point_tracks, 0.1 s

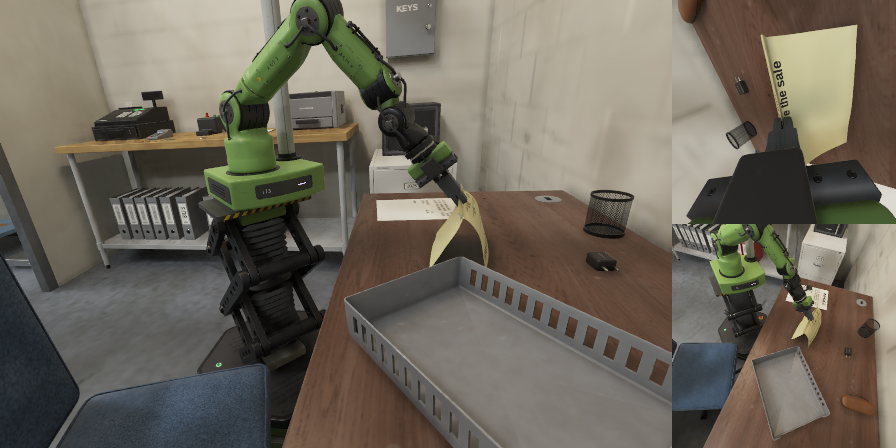R 273 -56 747, 64 77 7, -70 54 48, 2. Camera 357, -6 -93 -35
0: (425.0, 155.4, 0.738)
1: (463.0, 194.9, 0.741)
2: (454.4, 200.5, 0.752)

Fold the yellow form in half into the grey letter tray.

0: (423.0, 153.2, 0.739)
1: (468.9, 185.3, 0.731)
2: (460.2, 193.5, 0.743)
